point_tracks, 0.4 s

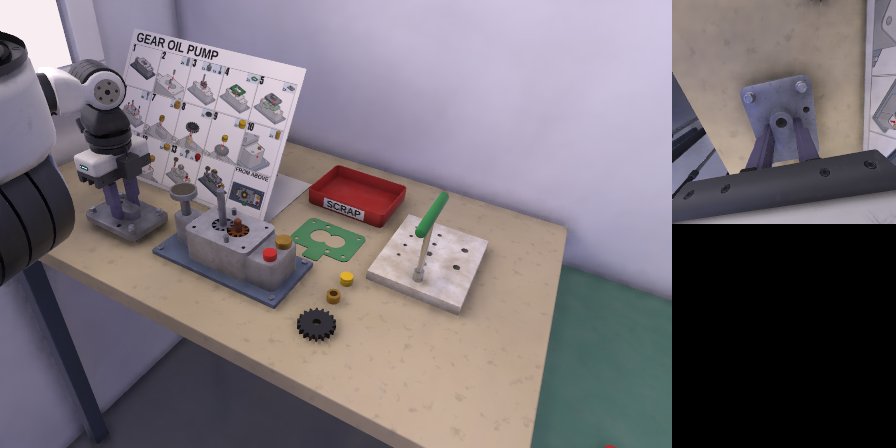R -381 -30 824, -7 81 58, 46 -49 74, 26. Base. Camera 517, 7 -81 -58
0: (110.5, 146.0, 0.754)
1: (114.0, 212.3, 0.806)
2: (134.6, 200.5, 0.841)
base: (0.000, 0.000, 0.000)

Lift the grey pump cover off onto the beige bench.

0: (111.5, 149.4, 0.757)
1: (120.9, 211.7, 0.819)
2: (129.7, 206.6, 0.834)
